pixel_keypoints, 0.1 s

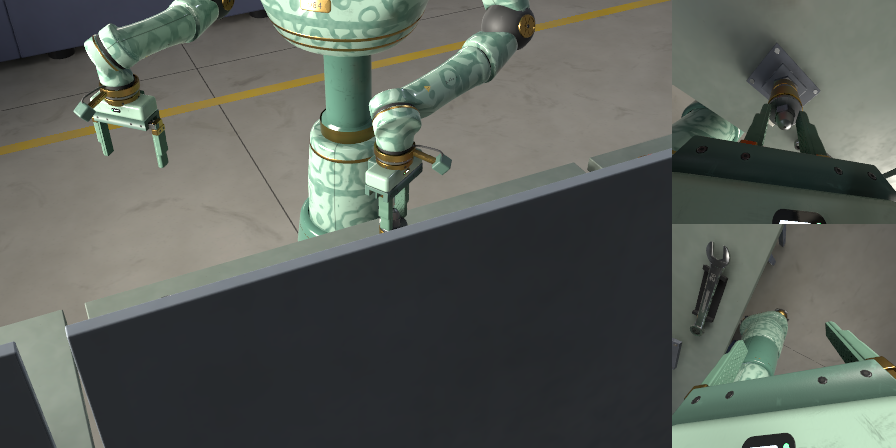R -374 -130 1540, 4 79 62, -92 -21 32, 110. L 103 -13 1474, 3 79 62, -59 51 -62, 36. Base. Camera 1927, -4 -79 -62

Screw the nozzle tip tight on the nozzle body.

R287310500 L557404500552493505562480495 B500500500
